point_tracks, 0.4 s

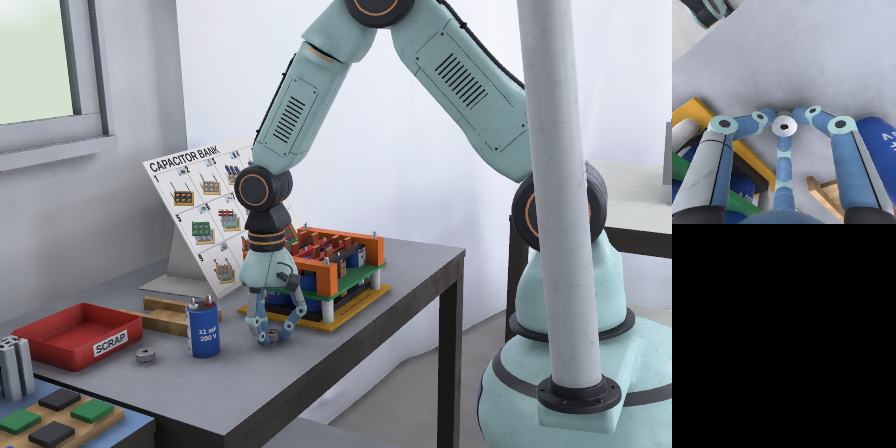R -108 182 1167, 2 97 25, -100 2 0, 23, tips 0 -19 146, 17 9 146, -17 10 146. Base. Camera 493, -2 -96 -26
0: (267.1, 263.3, 1.136)
1: (283.4, 331.4, 1.167)
2: (257.7, 332.0, 1.167)
3: (0.000, -0.019, 0.146)
4: (0.017, 0.009, 0.146)
5: (-0.017, 0.010, 0.146)
base: (0.000, 0.000, 0.000)

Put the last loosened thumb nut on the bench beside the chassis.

0: (267.1, 263.5, 1.136)
1: (287.0, 331.5, 1.167)
2: (253.9, 332.2, 1.167)
3: (0.000, -0.027, 0.146)
4: (0.024, 0.013, 0.146)
5: (-0.024, 0.014, 0.147)
